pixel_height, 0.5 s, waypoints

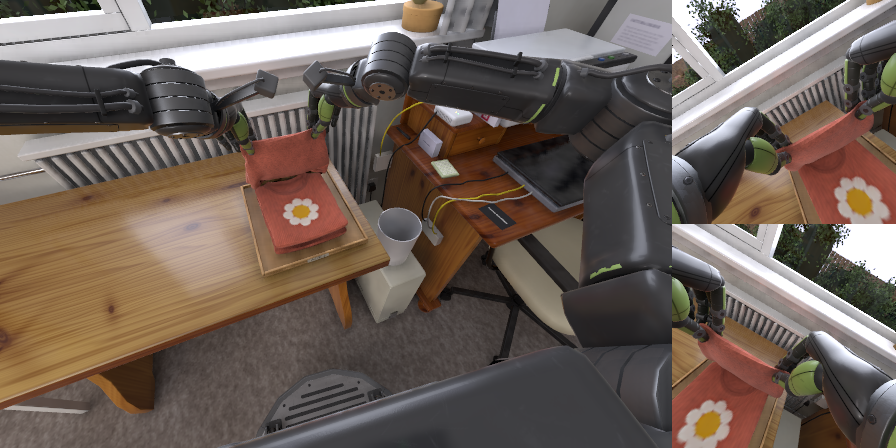R -44 304 493, -30 95 10, -43 -23 87, 1, tips 19 39 125, 22 55 127, 5 56 125, -13 47 122, -28 49 109. L -169 306 445, 14 95 27, 29 22 -93, 2, tips 10 -37 124, 21 -53 126, 1 -54 127, -13 -48 121, -28 -49 109. Base. Head -14 52. Camera 508, 0 78 62, 100 0 0

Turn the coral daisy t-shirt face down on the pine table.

R331187117512501506499t503543475i497470485m500490495r500500500l500500500 L269203119514500504498t512456475i498526487m505516492r500501500l500500500 B500500500
